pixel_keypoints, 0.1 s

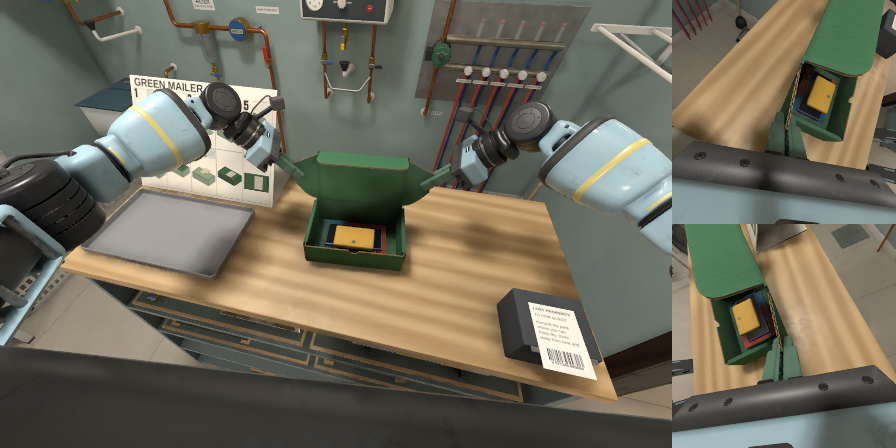R 205 -90 616, -64 36 68, 35 -66 67, 2. L -88 -120 643, 66 49 57, 9 70 -71, 2. Base. Head 6 49. Camera 1415, 0 -66 -75

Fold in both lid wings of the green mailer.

R641407468587445494590439485 L418381468462429493461423485 B500500500
